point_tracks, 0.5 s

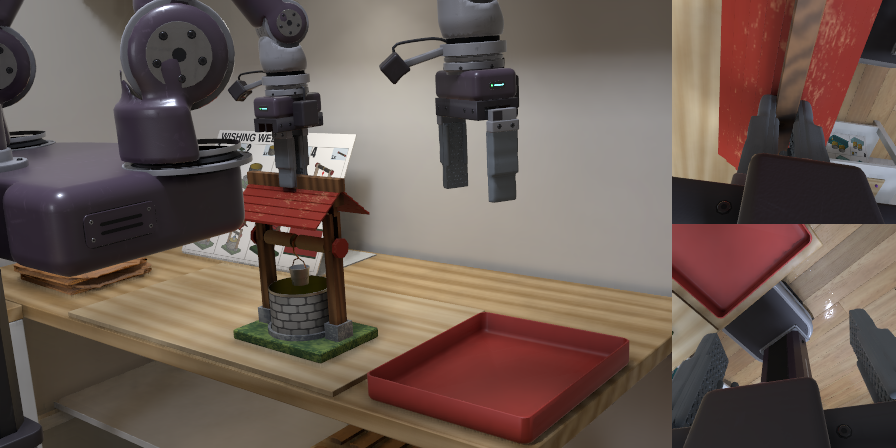R 155 -45 916, 7 97 21, 33 18 -93, 94. L -63 -68 1242, 7 98 21, -67 20 -71, 13. Base. Camera 460, -7 -97 -22
0: (472.8, 71.0, 0.890)
1: (452.5, 175.5, 0.969)
2: (503.6, 189.4, 0.863)
10: (286.2, 95.7, 1.217)
11: (284.6, 178.9, 1.230)
12: (300.4, 175.3, 1.254)
base: (0.000, 0.000, 0.000)

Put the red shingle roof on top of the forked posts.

0: (472.9, 71.1, 0.890)
1: (452.6, 175.5, 0.969)
2: (503.6, 189.4, 0.863)
10: (286.8, 103.9, 1.219)
11: (288.4, 186.1, 1.237)
12: (297.9, 183.8, 1.252)
